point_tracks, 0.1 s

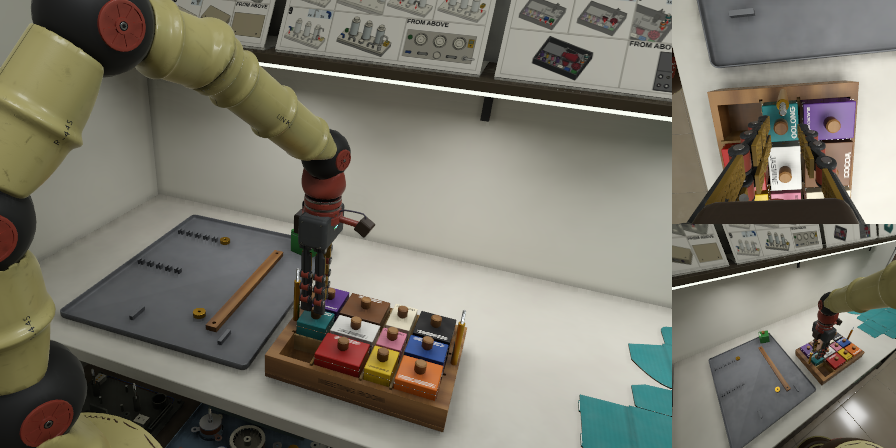R -33 133 990, -6 89 45, 36 -40 84, 34. Base. Camera 1545, 6 -89 -45
0: (320.0, 237.9, 0.935)
1: (311.3, 302.2, 0.967)
2: (322.7, 287.2, 1.012)
base: (0.000, 0.000, 0.000)

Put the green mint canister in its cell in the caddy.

0: (329.0, 224.7, 0.962)
1: (319.2, 287.5, 0.994)
2: (331.8, 274.1, 1.038)
